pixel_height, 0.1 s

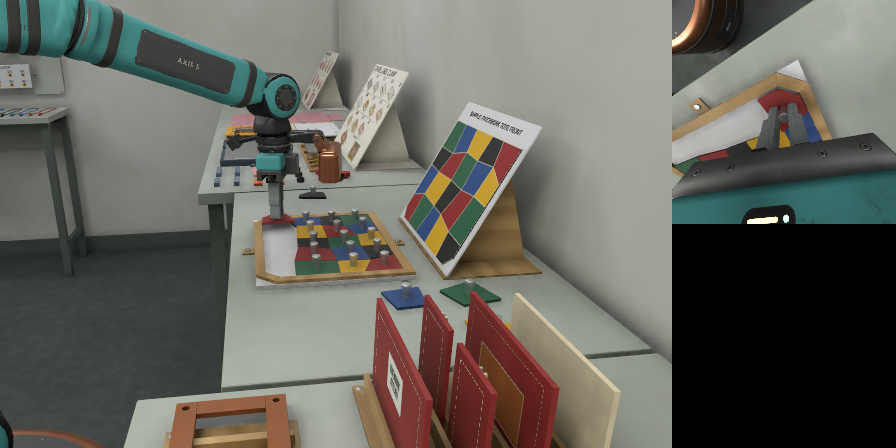R -121 344 1129, 0 100 0, 12 0 99, 13. Camera 383, 0 31 95, 100 1 0

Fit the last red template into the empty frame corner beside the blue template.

R276211037500500500487
